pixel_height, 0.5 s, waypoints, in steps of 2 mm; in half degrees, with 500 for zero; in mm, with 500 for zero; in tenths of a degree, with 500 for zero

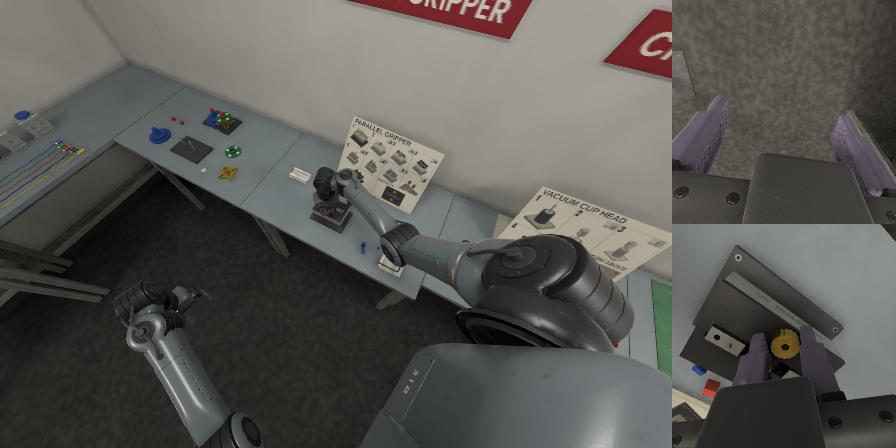R -38 828 485, 0 100 0, -95 0 -32, 29. L -440 736 74, 0 100 0, 64 0 77, 94. Base. Camera 1792, 0 89 45, 100 0 0

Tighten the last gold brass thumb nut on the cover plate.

R326210482500515500471 L192310528 B500500500
